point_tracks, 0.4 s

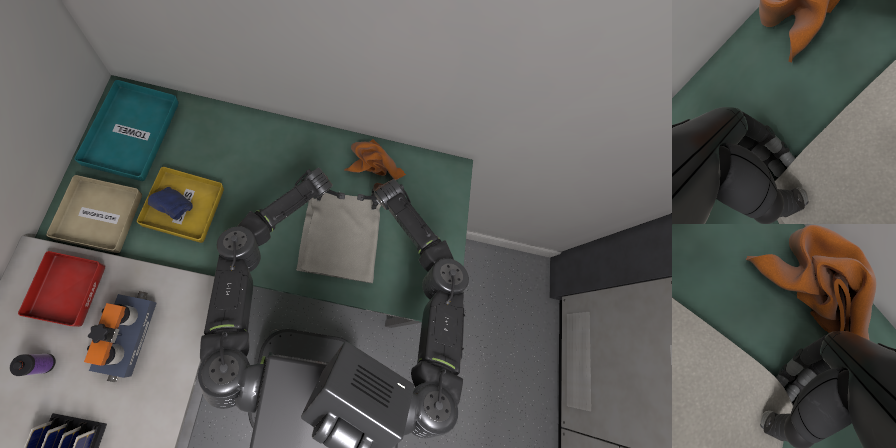R 128 -70 1301, -15 54 83, 12 -82 56, 19, tips 13 24 104, 18 57 105, 3 54 105, -10 51 103, -23 52 92. L -55 -99 1289, -14 54 83, -12 83 -55, 20, tips 13 -23 104, 17 -56 105, 4 -55 105, -11 -51 102, -23 -53 92. Base. Camera 1213, 11 -30 -95
0: (381.5, 179.8, 1.202)
1: (372.3, 206.9, 1.290)
2: (373.0, 197.8, 1.312)
3: (0.013, 0.024, 0.104)
4: (0.018, 0.057, 0.105)
5: (0.003, 0.054, 0.105)
6: (-0.010, 0.051, 0.103)
7: (-0.023, 0.052, 0.092)
10: (322.8, 170.4, 1.189)
11: (317.8, 198.2, 1.278)
12: (319.5, 189.0, 1.300)
13: (0.013, -0.023, 0.104)
14: (0.017, -0.056, 0.105)
15: (0.004, -0.055, 0.105)
16: (-0.011, -0.051, 0.102)
17: (-0.023, -0.053, 0.092)
base: (0.000, 0.000, 0.000)

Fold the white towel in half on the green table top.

0: (381.4, 179.9, 1.203)
1: (372.5, 204.8, 1.296)
2: (372.9, 200.1, 1.307)
3: (0.013, 0.034, 0.102)
4: (0.018, 0.051, 0.104)
5: (0.003, 0.051, 0.104)
6: (-0.010, 0.050, 0.102)
7: (-0.023, 0.051, 0.092)
10: (322.5, 170.5, 1.190)
11: (317.9, 196.0, 1.284)
12: (318.7, 191.4, 1.295)
13: (0.013, -0.034, 0.102)
14: (0.018, -0.049, 0.104)
15: (0.004, -0.051, 0.104)
16: (-0.011, -0.049, 0.102)
17: (-0.023, -0.050, 0.092)
